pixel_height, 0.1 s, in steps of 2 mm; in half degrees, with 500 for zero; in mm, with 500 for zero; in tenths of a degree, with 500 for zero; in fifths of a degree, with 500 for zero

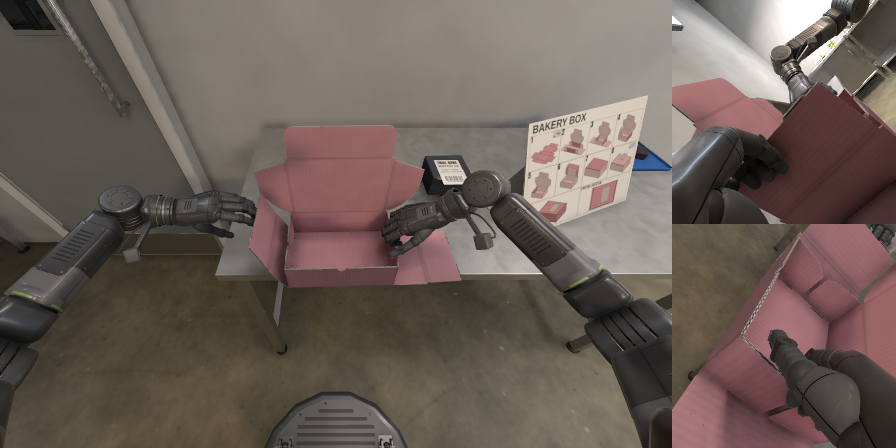R 176 539 390, -1 99 11, -100 -2 4, 0, tips 64 95 80, 22 70 100, 5 73 105, -12 68 101, -31 61 87. L -221 485 399, 58 78 23, -81 59 2, 73, tips 15 -3 124, 21 -90 126, 4 -91 125, -13 -91 122, -28 -92 108. Base. Head 0 48. Camera 1397, 0 76 65, 100 0 0

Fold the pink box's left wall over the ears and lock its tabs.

R407247424498500497500t500500500i501501501m500500500r500501500l500500499 L255222464503504506501t500501500i500500500m500499500r500500500l500500500 B500500500 E499499
